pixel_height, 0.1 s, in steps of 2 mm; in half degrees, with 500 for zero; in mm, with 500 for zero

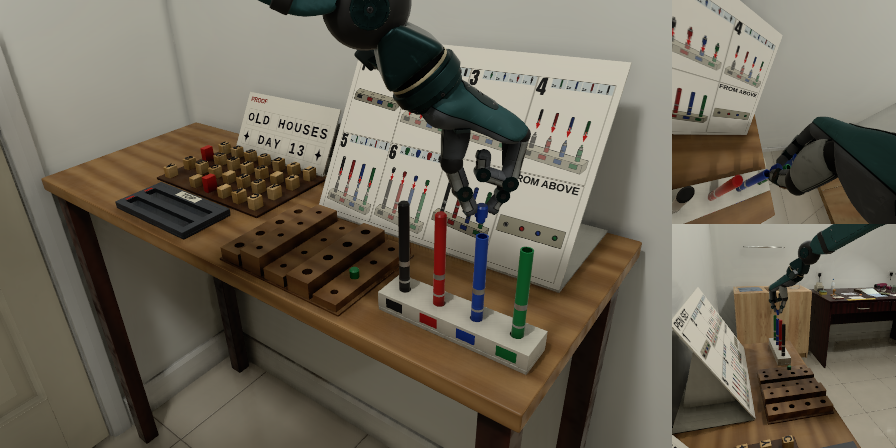R 132 278 527, 0 100 0, 100 0 5, 0, tips 16 37 124, 16 60 125, 7 45 63. Camera 1257, -3 48 87, 100 7 0

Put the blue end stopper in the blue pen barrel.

R481206488500501499499t502512496i501490497m500500500
